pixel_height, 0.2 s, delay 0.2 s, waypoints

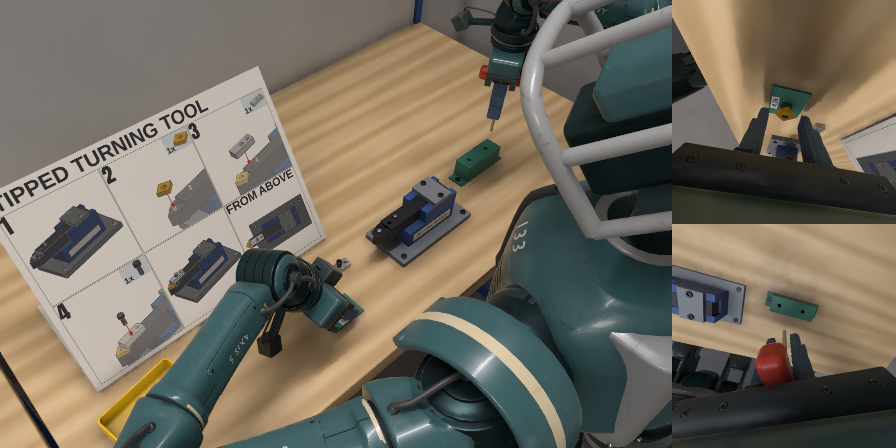R 271 625 835, 0 100 0, 33 0 94, 17. L 10 754 529, 42 82 39, -68 0 74, 38. Base. Camera 785, 0 74 67, 100 -1 0

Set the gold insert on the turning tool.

R495106159500499500483 L338302031500501500462 B499500500
